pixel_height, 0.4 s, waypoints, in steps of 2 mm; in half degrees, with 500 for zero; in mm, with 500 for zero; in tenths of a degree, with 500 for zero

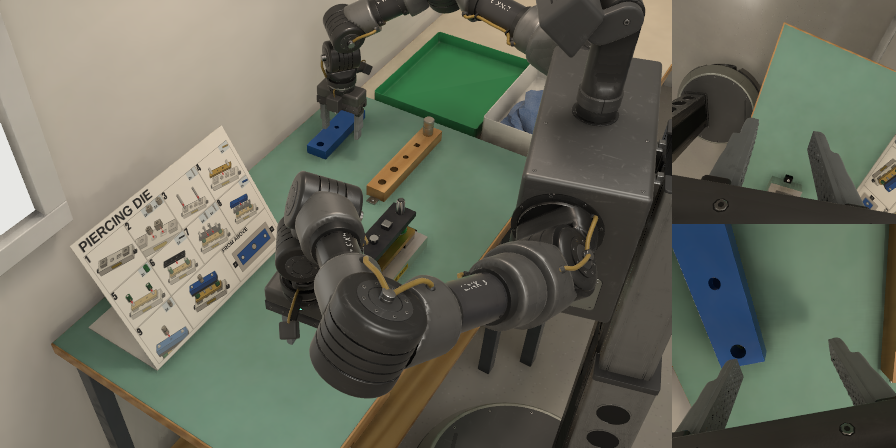R -6 1178 1528, -1 100 -1, 87 0 -50, 78. L -58 962 724, 0 100 0, -90 0 44, 45. Base. Camera 2119, -1 70 71, 100 2 0

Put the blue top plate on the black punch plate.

R336112462500502500500 L308341578 B500500500
